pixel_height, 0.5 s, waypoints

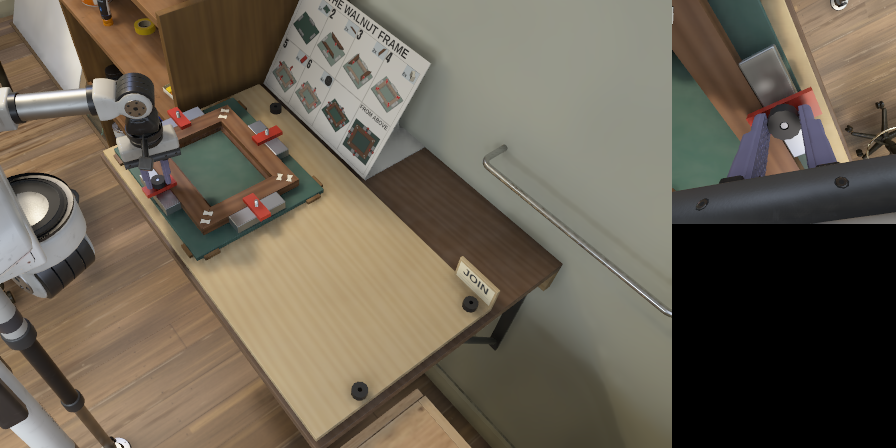R -331 951 862, 0 100 0, -91 0 -42, 28. Base. Camera 1028, 4 78 62, 100 -5 0

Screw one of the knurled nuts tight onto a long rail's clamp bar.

R157179077500635500472
